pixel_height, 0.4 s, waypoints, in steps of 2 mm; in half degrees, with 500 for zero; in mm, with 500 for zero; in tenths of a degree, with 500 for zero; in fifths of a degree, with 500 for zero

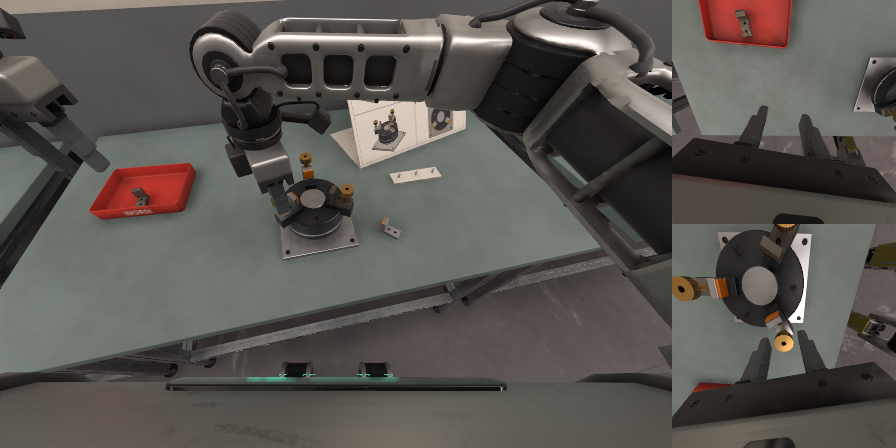R -103 297 264, 0 100 0, 44 0 -90, 38. L -369 212 257, 0 100 0, 100 0 -1, 45. Base. Head 0 55. Camera 1295, 0 82 57, 100 0 0

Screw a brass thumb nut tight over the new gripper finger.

R277196499500500500496 B500500500
